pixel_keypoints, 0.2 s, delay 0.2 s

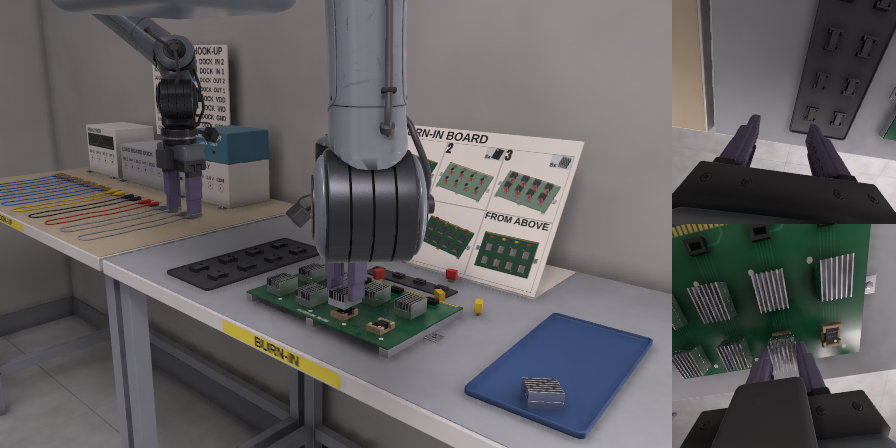R 15 100 927, -1 96 27, 74 19 -65, 33. L -303 -38 1187, -1 97 26, 74 18 -65, 60. Base. Camera 403, 1 -96 -26

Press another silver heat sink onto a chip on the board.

R509485501504594490513599513 L344380500
